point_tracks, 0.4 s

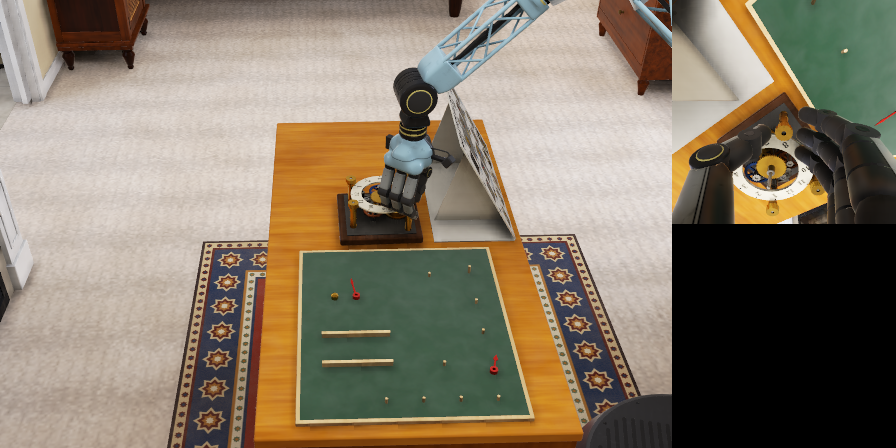R 167 -54 1869, 1 80 61, -59 49 -64, 33, tips 0 -29 176, 30 27 178, 0 27 178, -30 27 178. Camera 1205, -1 -79 -61
0: (410.5, 155.1, 1.797)
1: (414.1, 194.0, 1.886)
2: (401.8, 205.0, 1.852)
3: (0.000, -0.029, 0.176)
4: (0.030, 0.027, 0.178)
5: (0.000, 0.027, 0.178)
6: (-0.030, 0.027, 0.178)

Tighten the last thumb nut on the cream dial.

0: (410.5, 155.2, 1.796)
1: (413.1, 194.8, 1.883)
2: (402.7, 204.1, 1.855)
3: (0.000, -0.024, 0.176)
4: (0.030, 0.022, 0.178)
5: (0.000, 0.022, 0.178)
6: (-0.030, 0.022, 0.178)
